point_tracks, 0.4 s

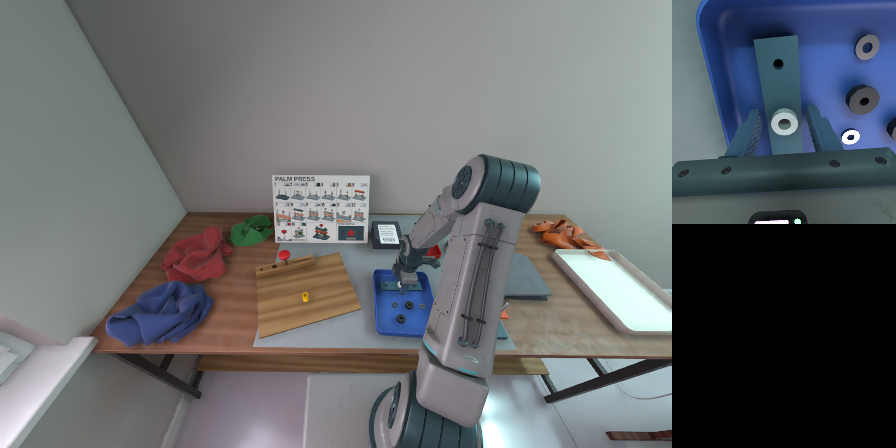R 244 231 844, 0 74 67, -2 67 -74, 49. Base. Head 0 42. Camera 1553, 0 -74 -67
0: (406.6, 264.7, 0.764)
1: (398.0, 276.6, 0.870)
2: (401.6, 292.6, 0.819)
base: (0.000, 0.000, 0.000)
head: (0.002, 0.734)

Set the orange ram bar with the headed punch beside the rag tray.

0: (407.6, 261.5, 0.752)
1: (398.9, 274.5, 0.857)
2: (402.4, 289.5, 0.808)
